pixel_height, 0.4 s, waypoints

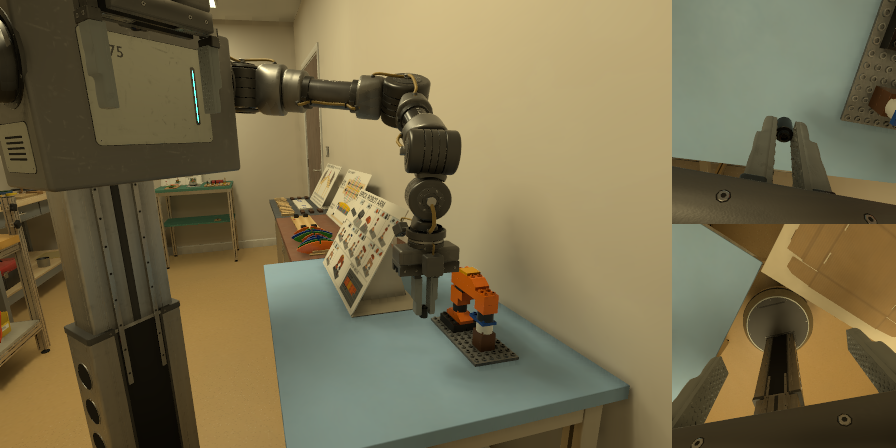R -183 -48 410, 0 100 0, -54 0 -84, 110. L 154 312 620, 0 100 0, 99 0 15, 15. Camera 439, -1 23 97, 100 3 0

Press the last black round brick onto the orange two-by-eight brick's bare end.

R165100486500500500500 L466273176500499500492
